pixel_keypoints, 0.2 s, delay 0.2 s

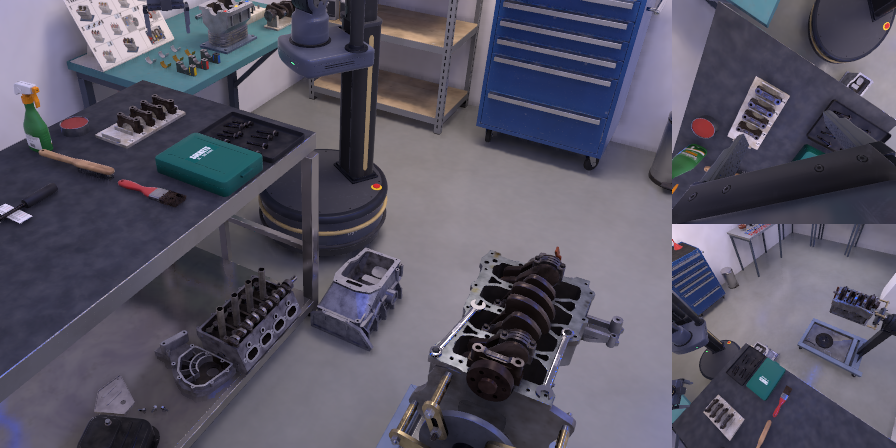R -537 -622 2118, -2 80 59, 96 -16 24, 110. Base. Camera 1864, 2 -80 -60

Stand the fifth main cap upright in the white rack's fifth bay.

R328155500313213500353208500 B430495487
